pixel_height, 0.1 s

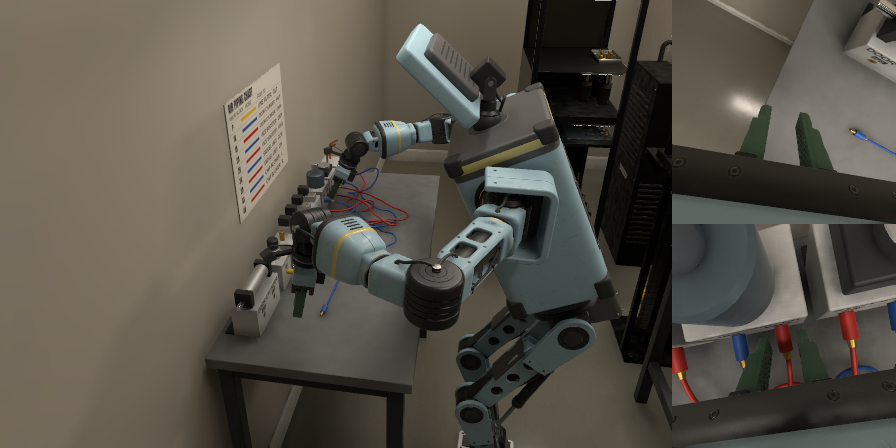R -45 866 1818, -42 90 9, 21 0 98, 28. L -113 747 988, -21 98 -1, -1 1 100, 28. Base. Camera 916, -2 48 88, 100 4 0

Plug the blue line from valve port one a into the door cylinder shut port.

R333190056500500499500 L304300149498468507500 B500500500
